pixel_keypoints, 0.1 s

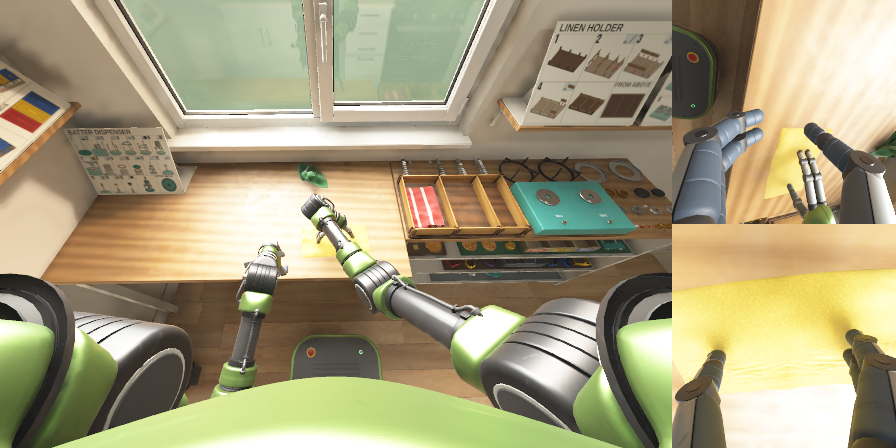R -3 57 958, -1 53 85, -99 9 -7, 126, tips 0 -75 146, 12 74 147, -12 74 146. L -201 131 820, 4 23 97, -23 -94 24, 44, tips 0 31 145, 12 -30 147, -12 -30 146. Base. Head 0 58. Camera 1645, 0 -53 -85

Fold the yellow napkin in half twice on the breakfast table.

R498498508515518508481522507t500500499i500500500m500500500 L435552494443540496447571495t500501500i500499500m500500500
